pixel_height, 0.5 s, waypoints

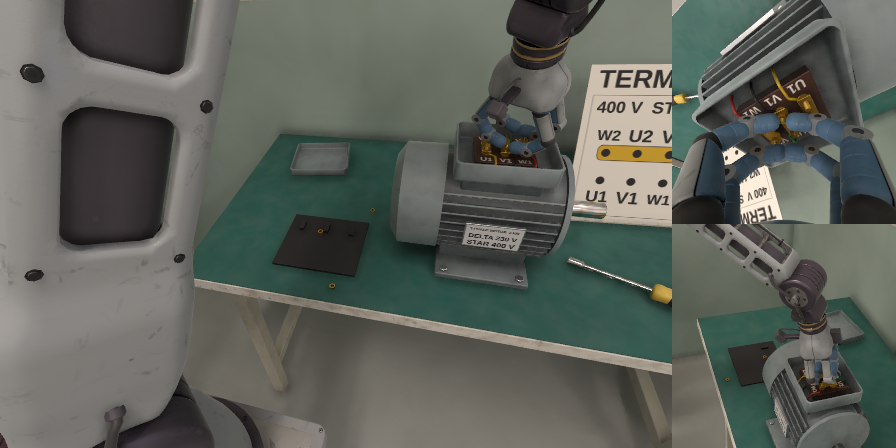R 257 303 498, 15 96 26, -71 -8 70, 6, tips 18 -12 131, 18 10 131, -18 7 129, -18 -6 129. Base. Camera 535, -5 68 73, 100 7 0

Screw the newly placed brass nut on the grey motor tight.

R515141231505532504494t500503498i500493497m500497499r500503498 B500500500
